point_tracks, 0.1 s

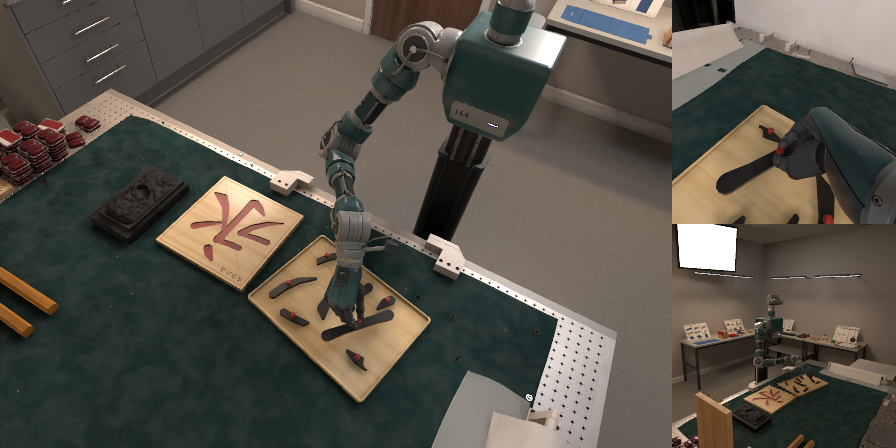R 51 224 1025, 27 78 57, -49 62 -62, 0, tips 15 37 124, 16 59 126, 7 45 65, -10 42 58, -22 41 52. Base. Camera 1811, 7 -62 -78
0: (343.5, 282.8, 0.957)
1: (358.9, 315.6, 1.031)
2: (355.0, 322.2, 1.019)
3: (0.015, 0.037, 0.124)
4: (0.016, 0.059, 0.126)
5: (0.007, 0.045, 0.065)
6: (-0.010, 0.042, 0.058)
7: (-0.022, 0.041, 0.052)
base: (0.000, 0.000, 0.000)

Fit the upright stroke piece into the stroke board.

0: (342.4, 280.5, 0.959)
1: (357.7, 313.7, 1.032)
2: (353.4, 320.2, 1.020)
3: (0.016, 0.044, 0.122)
4: (0.017, 0.052, 0.123)
6: (-0.010, 0.041, 0.058)
7: (-0.021, 0.040, 0.053)
